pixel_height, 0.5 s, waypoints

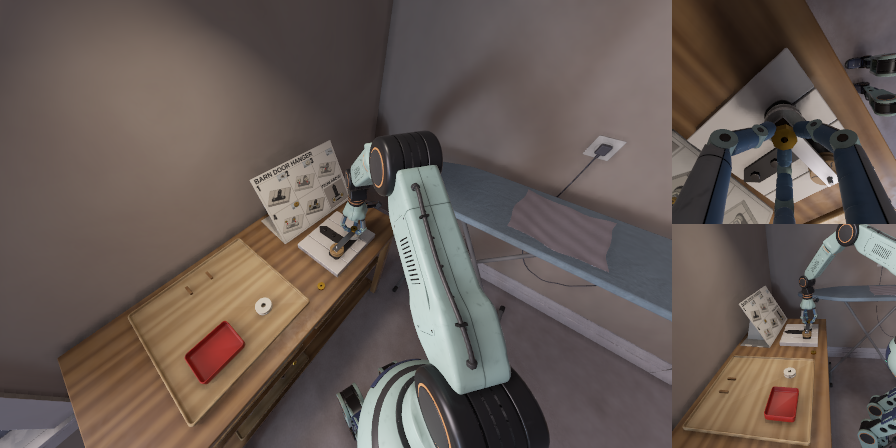R 75 709 595, 1 100 0, -33 0 -94, 24, tips 0 -19 147, 18 11 146, -17 11 147. Base. Camera 790, 0 75 66, 100 0 0

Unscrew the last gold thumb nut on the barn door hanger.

R353227081500500500512t500493499i506503500m494504500 B500500500
